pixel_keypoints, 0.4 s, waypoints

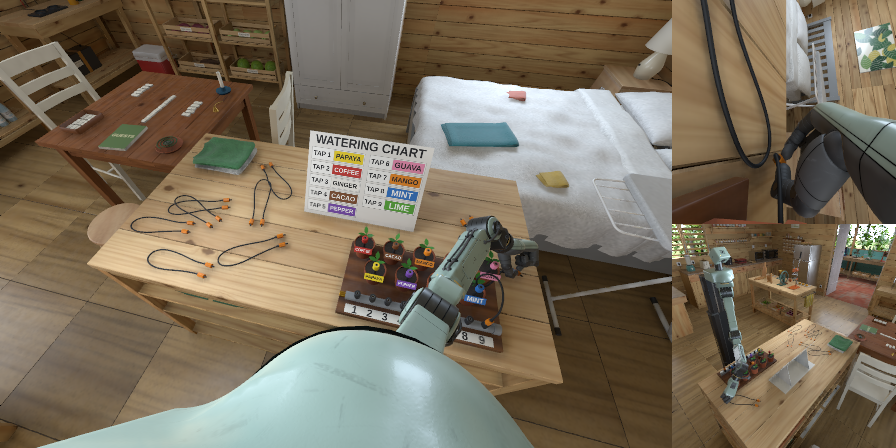R 592 159 869, 38 88 29, 84 -46 30, 1, tips 22 40 129, 25 67 131, 8 53 77, -13 51 68. Base. Camera 1628, 0 -61 -79

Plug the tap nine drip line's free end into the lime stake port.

R675522493681571495683569491t502515493i502488493m500500499r500501499
